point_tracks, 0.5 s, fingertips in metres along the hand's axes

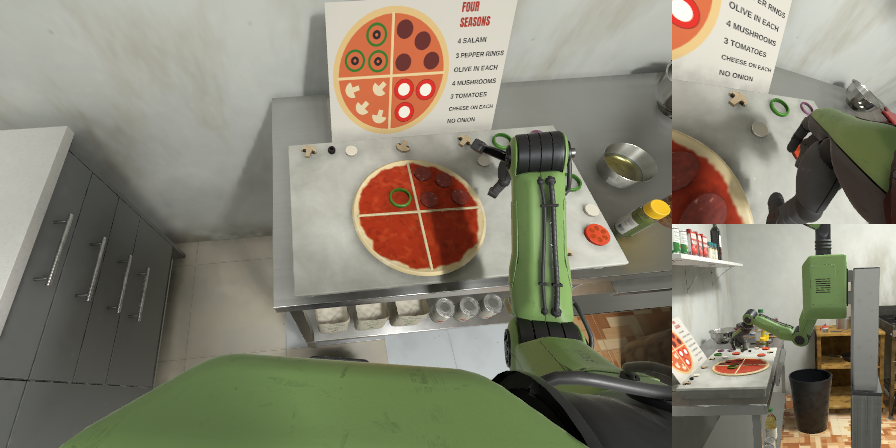R 352 -94 712, 0 47 88, 60 -71 38, 37, tips 15 11 113, 15 82 114, 6 44 74, -10 40 66. Camera 1583, 0 -47 -88
0: (526.2, 141.6, 0.606)
1: (492.2, 188.5, 0.701)
2: (502.9, 171.3, 0.723)
3 thumb: (0.015, 0.011, 0.113)
4 index: (0.015, 0.082, 0.114)
5 middle: (0.006, 0.044, 0.074)
6 ring: (-0.010, 0.040, 0.066)

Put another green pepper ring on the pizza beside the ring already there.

0: (568.1, 137.8, 0.614)
1: (525.8, 182.8, 0.712)
2: (541.2, 169.4, 0.729)
3 thumb: (0.015, 0.012, 0.113)
